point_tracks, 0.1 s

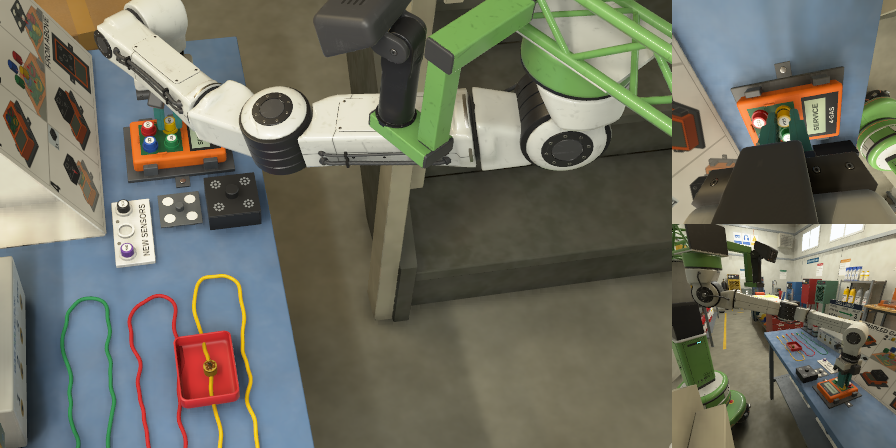R -280 -177 1858, -4 62 78, 98 -12 14, 18. Base. Camera 1417, 4 -62 -78
0: (162.2, 65.4, 1.764)
1: (156.7, 119.0, 1.855)
2: (179.7, 116.6, 1.861)
base: (0.000, 0.000, 0.000)

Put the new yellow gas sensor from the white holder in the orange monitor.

0: (162.2, 67.2, 1.767)
1: (162.1, 120.0, 1.860)
2: (174.3, 118.8, 1.863)
